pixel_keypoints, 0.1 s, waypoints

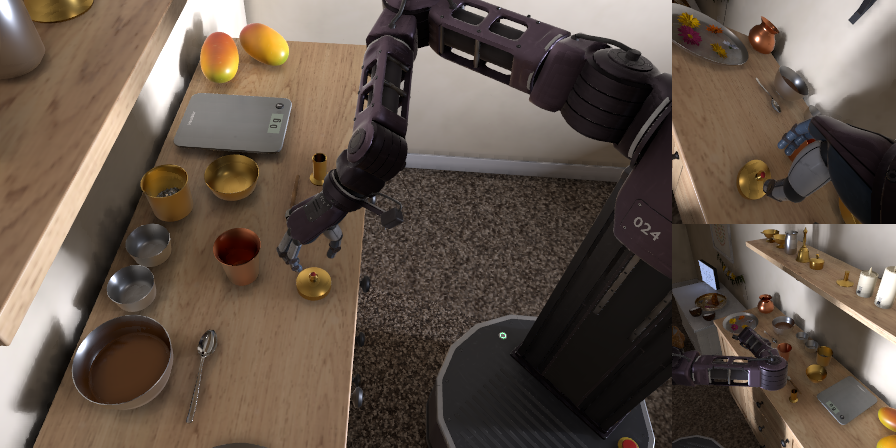R -34 51 812, 0 63 78, -94 26 -21, 41, tips 13 12 104, 20 66 105, 5 66 105, -8 34 56, -18 33 50. Camera 1553, 0 -63 -78

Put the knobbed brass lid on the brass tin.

R474474505493543504461558506t500505500i500495500m500496500r500500499l500500500
